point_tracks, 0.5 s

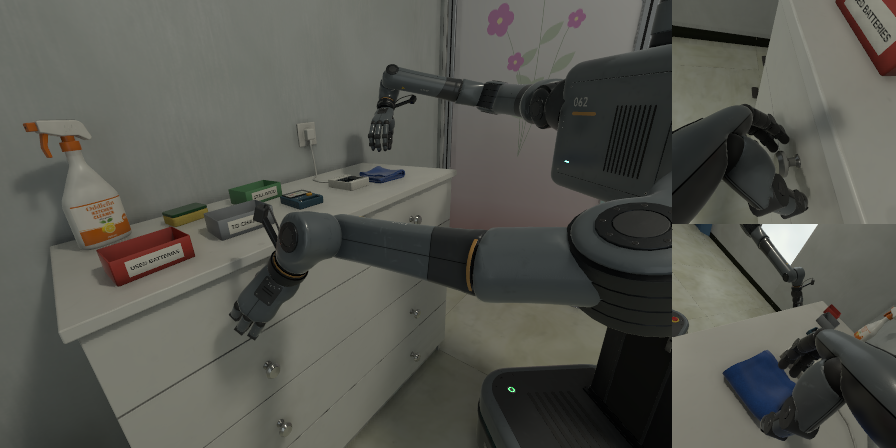R 174 -272 1062, 6 96 27, -45 27 -85, 60, tips 17 9 124, 27 85 125, 6 85 125, -16 85 121. L -149 147 591, -18 32 93, 58 -73 36, 64, tips 17 -7 124, 27 -87 125, 6 -87 125, -16 -87 121. Camera 390, -9 -93 -35
0: (384.3, 108.7, 1.029)
1: (388.3, 144.6, 1.096)
2: (381.3, 145.7, 1.027)
3: (0.017, 0.009, 0.124)
4: (0.027, 0.085, 0.125)
5: (0.006, 0.085, 0.125)
6: (-0.016, 0.085, 0.121)
10: (253.7, 291.7, 0.479)
11: (272.3, 281.3, 0.606)
12: (243.3, 316.8, 0.575)
13: (0.017, -0.007, 0.124)
14: (0.027, -0.087, 0.125)
15: (0.006, -0.087, 0.125)
16: (-0.016, -0.087, 0.121)

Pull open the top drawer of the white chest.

0: (384.4, 108.6, 1.029)
1: (388.3, 144.6, 1.096)
2: (381.4, 145.6, 1.027)
3: (0.017, 0.008, 0.124)
5: (0.006, 0.086, 0.125)
6: (-0.016, 0.086, 0.121)
10: (254.0, 291.9, 0.479)
11: (270.7, 283.5, 0.604)
12: (245.2, 314.8, 0.577)
13: (0.017, -0.012, 0.124)
14: (0.027, -0.082, 0.125)
15: (0.006, -0.082, 0.125)
16: (-0.016, -0.082, 0.121)
